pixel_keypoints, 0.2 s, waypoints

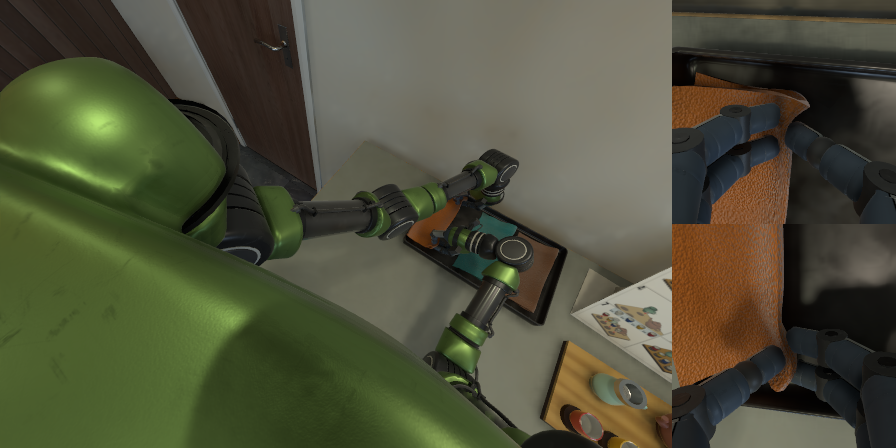R 337 64 773, -18 16 97, 76 64 3, 0, tips 0 -8 143, 12 9 145, -12 8 145. L 459 -81 840, -11 12 99, 77 63 1, 1, tips 0 8 143, 12 -10 145, -12 -9 145. Base. Head 37 65. Camera 773, 0 -42 -91

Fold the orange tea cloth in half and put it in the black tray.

R630530502601529501605535502t500511495i500490496m500492496 L654460501629471501627469501t500489495i500509496m500509496 B500500500
